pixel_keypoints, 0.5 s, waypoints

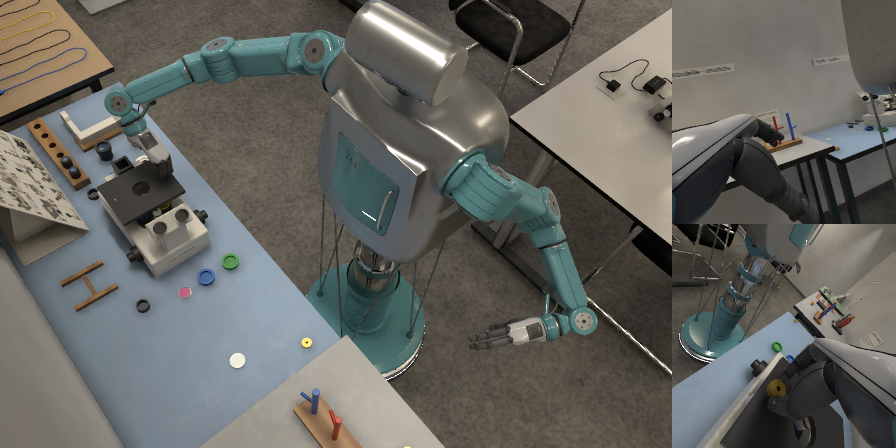R -472 -145 1602, -5 55 84, 69 63 -36, 10, tips 14 30 124, 16 66 126, 6 45 69. L 360 269 1428, -76 22 61, 60 -13 79, 96, tips 15 12 123, 21 -106 124, 4 -106 125. Base. Camera 1471, 6 -54 -84

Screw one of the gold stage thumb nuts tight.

R319376500323413501332426499t486500500i513499500m500500500 L693655500 B500500500
